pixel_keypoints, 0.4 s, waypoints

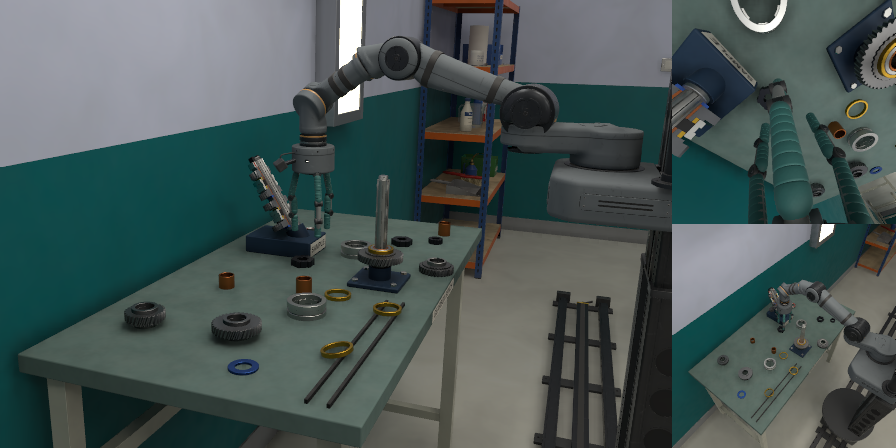R -55 8 1622, -1 97 25, 97 7 -25, 77. Base. Camera 516, 2 -97 -25

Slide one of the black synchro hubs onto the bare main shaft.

R466454516448522517485528515
